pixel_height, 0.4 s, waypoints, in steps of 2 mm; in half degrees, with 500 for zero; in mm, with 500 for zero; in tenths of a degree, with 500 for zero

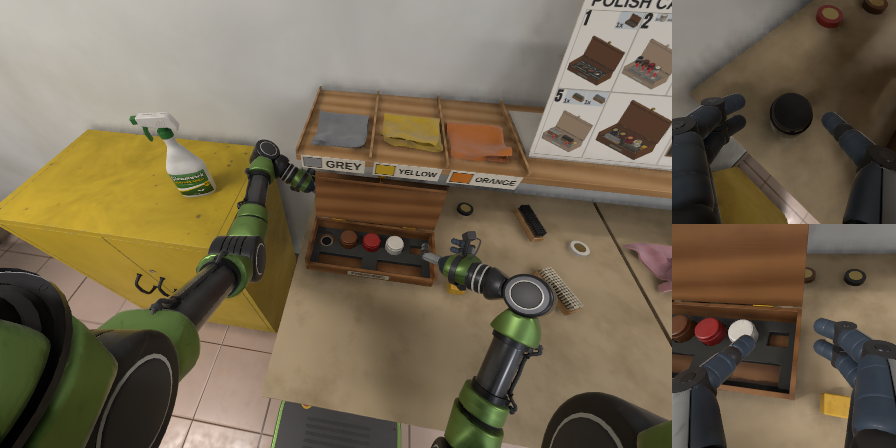R 269 587 360, -2 58 82, 100 0 3, 58, tips 0 -38 145, 12 37 147, -12 37 147. L -32 665 646, 65 67 36, 48 0 -88, 75, tips 0 47 146, 12 -45 146, -12 -46 147. Base. Camera 1531, 0 80 59, 100 0 0

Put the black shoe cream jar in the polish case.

R440246472t500500500i500501500m500500500 L330194416500504500501t500500500i500500500m500500500 B500500500
